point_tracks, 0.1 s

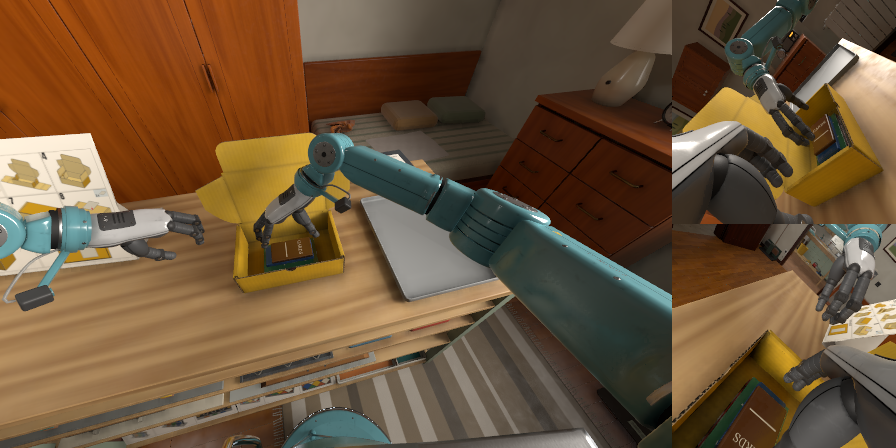R -105 31 538, 0 66 75, -98 16 -15, 96, tips 15 -12 123, 21 105 124, 4 107 125. L -295 43 456, 12 42 90, -82 55 -15, 42, tips 15 -18 124, 21 -75 125, 4 -75 125. Base. Head -4 48. Camera 1331, 0 -67 -74
0: (279.7, 197.5, 0.449)
1: (314.0, 232.3, 0.547)
2: (263.1, 241.0, 0.530)
3: (0.015, -0.012, 0.123)
4: (0.021, 0.105, 0.124)
5: (0.004, 0.107, 0.125)
10: (125.5, 217.9, 0.348)
11: (167.7, 254.3, 0.451)
12: (197.0, 236.4, 0.460)
13: (0.015, -0.018, 0.124)
14: (0.021, -0.075, 0.125)
15: (0.004, -0.075, 0.125)
base: (0.000, 0.000, 0.000)
head: (-0.069, 0.840)

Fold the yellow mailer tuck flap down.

0: (291.5, 185.9, 0.425)
1: (324.3, 225.5, 0.522)
2: (271.1, 232.1, 0.507)
3: (0.016, -0.012, 0.123)
4: (0.021, 0.105, 0.125)
5: (0.004, 0.107, 0.126)
10: (125.8, 217.9, 0.348)
11: (167.8, 254.4, 0.451)
12: (197.3, 236.5, 0.460)
